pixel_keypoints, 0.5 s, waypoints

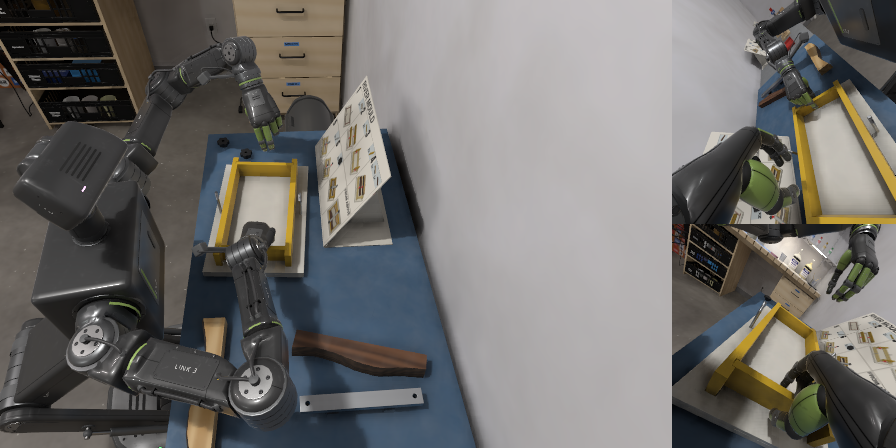R -208 67 1090, -7 48 87, 4 -87 49, 18, tips 15 23 124, 15 70 125, 6 43 66, -10 40 59, -22 41 53. L -186 -221 1126, 13 59 80, -35 -73 59, 33, tips 15 -23 125, 24 -70 125, 7 -71 125, -10 -40 65, -21 -39 59. Base. Camera 946, 4 -64 -77

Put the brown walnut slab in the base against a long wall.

R411488464415532470417516467t500502500i500499501m500501508r500500507l501498506 L416319500424358511433391488t500522500i500478500m500478500r500500500l500500500 B500500500
